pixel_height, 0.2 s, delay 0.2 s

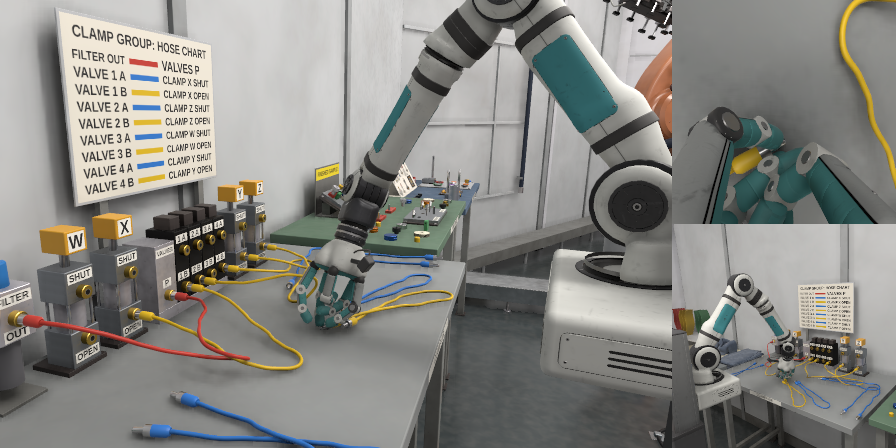R -21 371 866, -31 90 -31, -82 -9 57, 21, tips 0 -15 141, -20 7 93, 16 21 146, -11 10 147, 12 4 124. Base. Camera 393, 0 22 98, 100 -1 0

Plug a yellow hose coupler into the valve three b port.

R313323021499497500498t500501505i500500501m500500500r500499500l500500500 B500500500
